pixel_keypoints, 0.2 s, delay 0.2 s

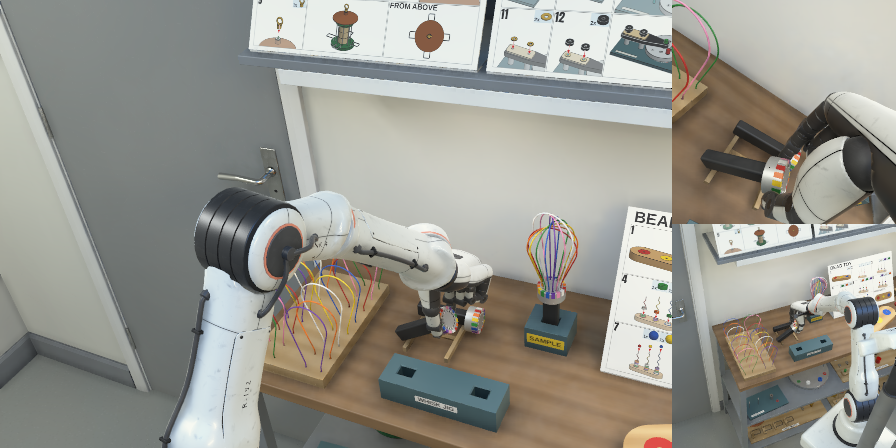R 201 171 1498, 8 79 61, 47 -57 67, 26, tips 22 34 177, 21 99 178, 9 63 90, -14 60 80, -31 59 73. Base. Camera 1098, -14 -81 -57

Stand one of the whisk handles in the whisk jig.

R585521490583604493590588487t501512497i502487497m500500500r500500500l501500500 B500500500
